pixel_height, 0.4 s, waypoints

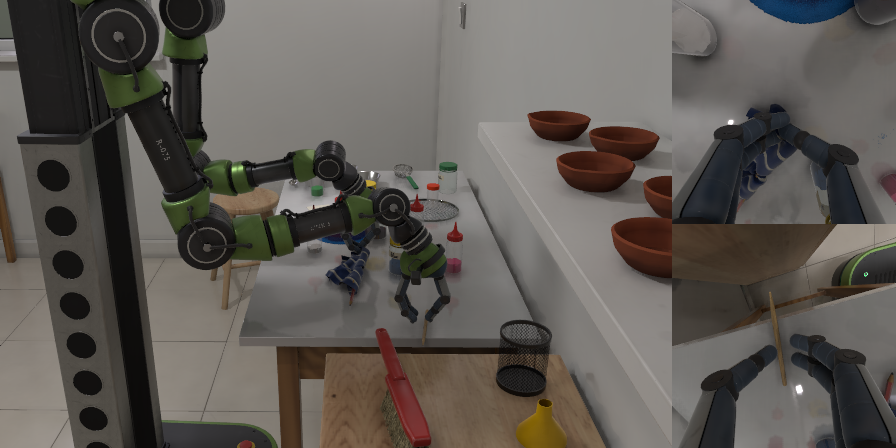R 164 688 1237, 0 100 0, -98 0 21, 14, tips 0 -16 146, 12 15 146, -12 15 147. L 51 690 1577, 0 100 0, 98 0 22, 0, tips 0 3 141, 12 -2 143, -12 -8 145. Base. Camera 728, 0 37 93, 100 1 0

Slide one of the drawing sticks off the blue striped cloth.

R360281052500486500499t500500500i500500500m500499500 L359245038t500488493i500508496m500514493 B500500500
